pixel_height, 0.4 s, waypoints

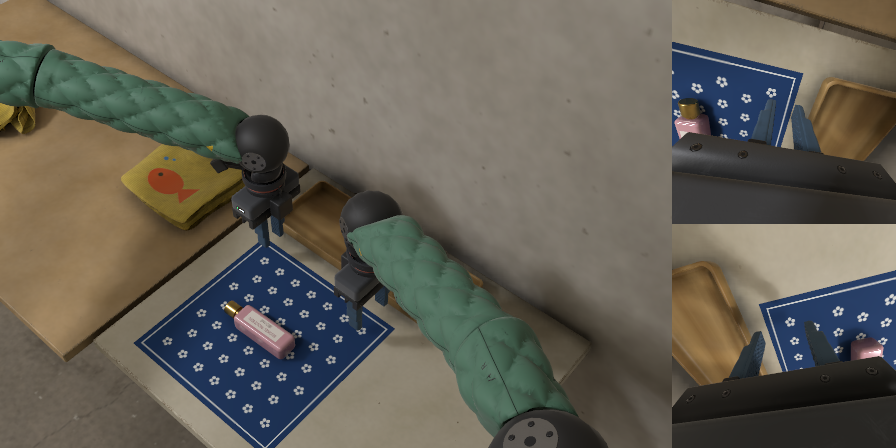R 38 1101 799, 0 100 0, -67 0 -74, 52. L -125 1101 959, 0 100 -1, 67 0 75, 22. Camera 1156, -1 75 67, 100 1 0

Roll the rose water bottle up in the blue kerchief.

R371317016499499500470 L271246014
